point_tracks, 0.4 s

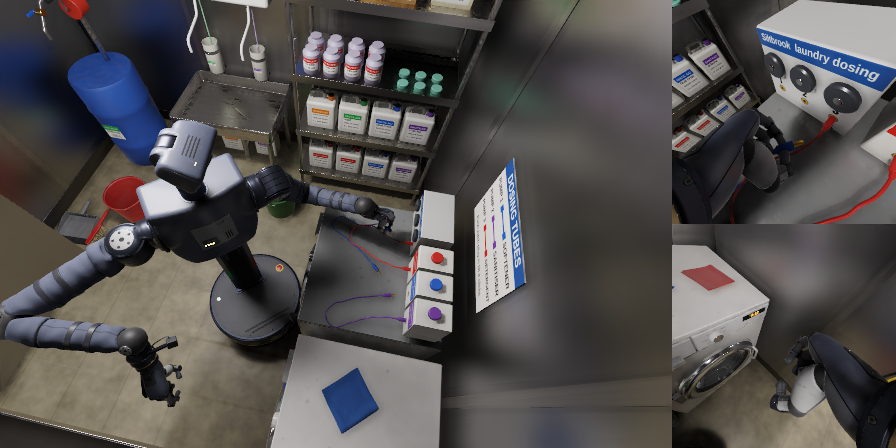R -471 487 991, 22 45 87, 16 86 -48, 17, tips 17 24 106, 17 69 107, 6 44 74, -10 40 66, -22 39 59. L 220 27 1393, 18 76 62, -61 58 -54, 2, tips 17 -34 106, 18 -57 108, 6 -45 63, -10 -43 56, -22 -42 51. Base. Camera 1303, 4 -49 -87
0: (151.6, 382.9, 0.887)
1: (179.8, 377.3, 1.000)
2: (179.0, 390.6, 0.982)
3: (0.017, 0.024, 0.106)
4: (0.017, 0.069, 0.107)
5: (0.006, 0.044, 0.074)
6: (-0.010, 0.040, 0.066)
7: (-0.022, 0.039, 0.059)
10: (384.0, 206.8, 1.319)
11: (385.3, 230.8, 1.388)
12: (388.0, 227.8, 1.399)
13: (0.017, -0.034, 0.106)
14: (0.018, -0.057, 0.108)
15: (0.006, -0.045, 0.063)
16: (-0.010, -0.043, 0.056)
17: (-0.022, -0.042, 0.051)
base: (0.000, 0.000, 0.000)

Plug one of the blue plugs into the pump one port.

0: (151.7, 383.0, 0.887)
1: (179.9, 377.3, 1.001)
2: (179.1, 390.8, 0.983)
5: (0.006, 0.043, 0.073)
6: (-0.010, 0.040, 0.065)
7: (-0.021, 0.039, 0.059)
10: (386.2, 191.3, 1.386)
11: (389.8, 214.3, 1.455)
12: (390.6, 211.4, 1.468)
13: (0.021, -0.058, 0.090)
14: (0.024, -0.034, 0.091)
16: (-0.010, -0.044, 0.055)
17: (-0.021, -0.041, 0.051)
